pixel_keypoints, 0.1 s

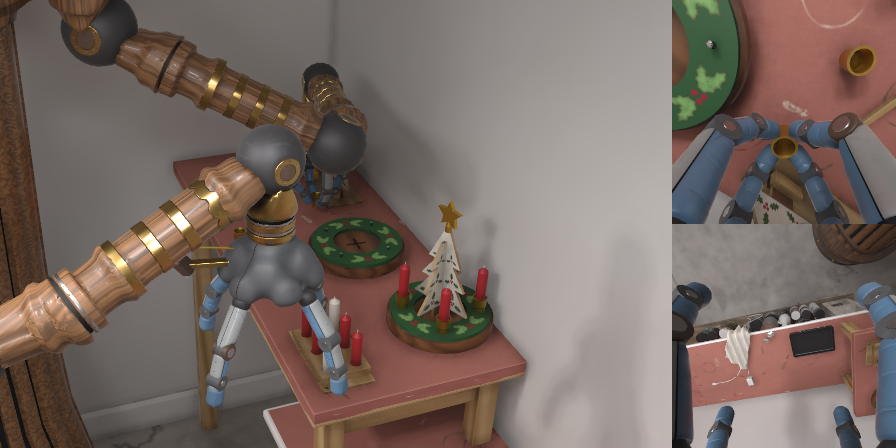R -86 167 1291, -4 86 51, 57 -40 72, 195, tips 0 -110 179, 109 0 179, 0 109 179, -109 0 179. L -43 -64 2249, -4 86 51, -93 16 -34, 22, tips 0 21 178, 21 1 178, 0 -21 178, -21 0 177. Base. Camera 1147, 3 -86 -51

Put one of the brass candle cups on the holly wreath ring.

R434574500381750500481630500 L497381486490453487501451485t500490495i485499492m500515492r515500492 B500500500
